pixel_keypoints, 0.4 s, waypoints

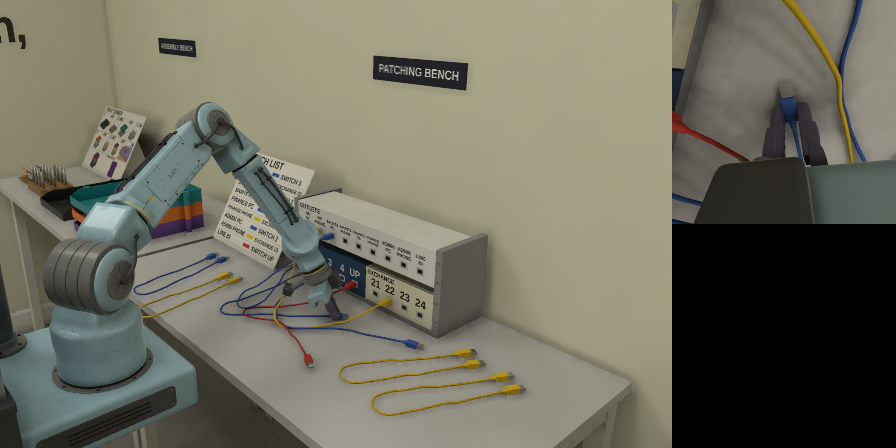R -2 207 1452, 42 88 25, -13 33 -94, 14. Base. Camera 1446, 0 -94 -33

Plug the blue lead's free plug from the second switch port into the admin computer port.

R495513455513571469517579474 B500500500
